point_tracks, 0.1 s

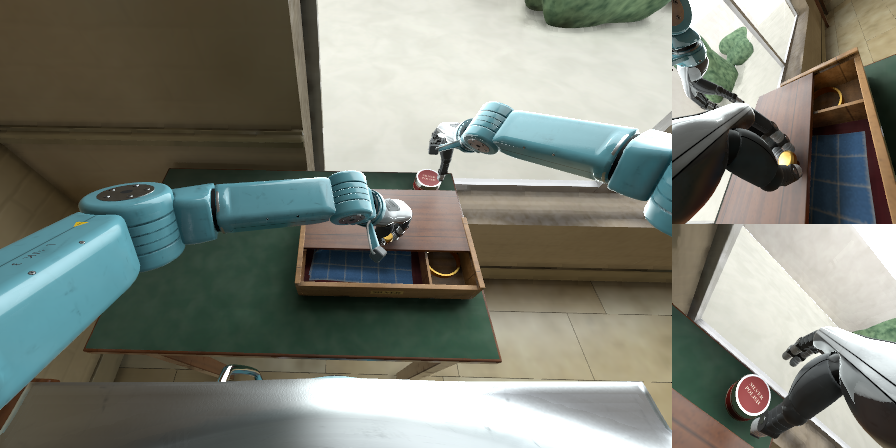R 255 -161 724, 0 49 87, 1 -87 49, 88, tips 15 -5 124, 21 99 125, 4 99 125. L 114 30 632, 0 55 83, -83 47 -31, 18, tips 15 -31 124, 21 -62 126, 4 -64 125. Base. Head 0 57. Camera 1458, 0 -55 -83
0: (453.7, 120.6, 0.620)
1: (440.3, 176.0, 0.698)
2: (433.3, 143.1, 0.751)
3: (0.015, -0.005, 0.124)
4: (0.021, 0.099, 0.125)
5: (0.004, 0.099, 0.125)
10: (396.6, 203.2, 0.531)
11: (380.2, 240.8, 0.626)
12: (393.5, 232.4, 0.637)
13: (0.015, -0.031, 0.124)
14: (0.021, -0.062, 0.126)
15: (0.004, -0.064, 0.125)
base: (0.000, 0.000, 0.000)
head: (-0.001, 0.987)

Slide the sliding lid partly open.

0: (451.3, 122.8, 0.631)
1: (438.4, 177.0, 0.709)
2: (431.7, 144.4, 0.762)
5: (0.004, 0.098, 0.125)
10: (396.5, 205.8, 0.527)
11: (382.7, 241.6, 0.624)
12: (390.9, 236.4, 0.631)
13: (0.017, -0.047, 0.119)
14: (0.020, -0.048, 0.122)
15: (0.004, -0.058, 0.123)
